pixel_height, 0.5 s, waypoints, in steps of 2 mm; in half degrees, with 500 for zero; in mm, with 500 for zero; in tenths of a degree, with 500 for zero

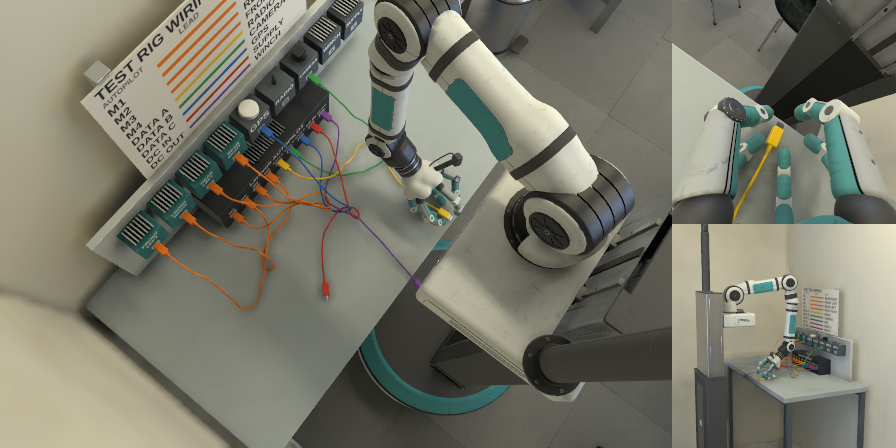R 282 1236 409, 63 66 -42, -70 24 -67, 52, tips 0 -34 146, 32 -11 147, 20 28 147, -20 28 146, -32 -11 146. Base. Camera 2126, 2 96 29, 100 -2 0

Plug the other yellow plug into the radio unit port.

R443210439500499500480t500512500i488505500m493490500r507491501l512504501 B500500500
